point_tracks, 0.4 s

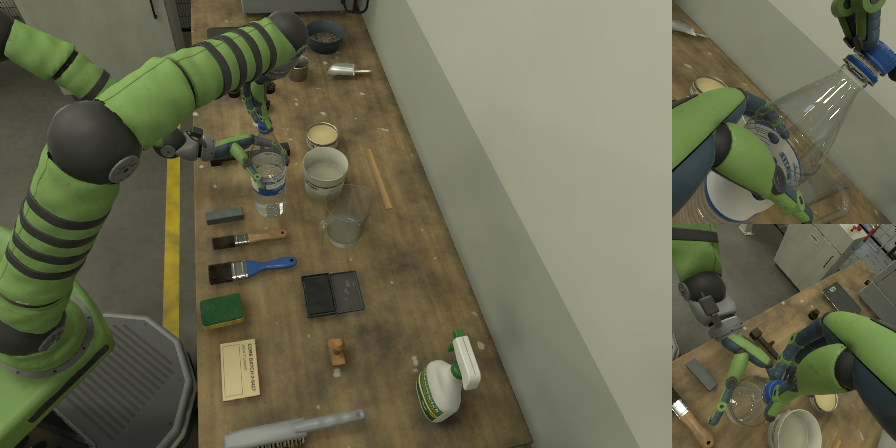R -160 -231 972, 0 68 73, -58 -60 56, 28, tips 15 20 147, 23 62 143, 6 63 143. L -159 -128 1082, 77 64 5, -53 68 -51, 83, tips 15 7 147, 23 -90 144, 6 -92 144. Camera 1002, 8 -57 -82
0: (256.0, 69.2, 0.884)
1: (268.4, 124.8, 0.958)
2: (258.1, 114.8, 0.985)
3: (0.015, 0.020, 0.147)
4: (0.023, 0.062, 0.143)
5: (0.006, 0.063, 0.143)
10: (233.5, 140.3, 1.077)
11: (258.2, 184.7, 1.056)
12: (283.3, 159.2, 1.108)
13: (0.015, 0.007, 0.147)
14: (0.023, -0.090, 0.144)
15: (0.006, -0.092, 0.144)

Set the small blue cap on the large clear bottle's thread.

0: (263.1, 69.6, 0.887)
1: (260.9, 124.0, 0.962)
2: (265.2, 116.1, 0.985)
3: (0.017, 0.029, 0.147)
4: (0.022, 0.057, 0.142)
5: (0.006, 0.059, 0.142)
10: (233.6, 140.3, 1.076)
11: (260.2, 182.7, 1.060)
12: (281.6, 161.2, 1.105)
13: (0.017, -0.018, 0.151)
14: (0.021, -0.066, 0.142)
15: (0.005, -0.077, 0.142)
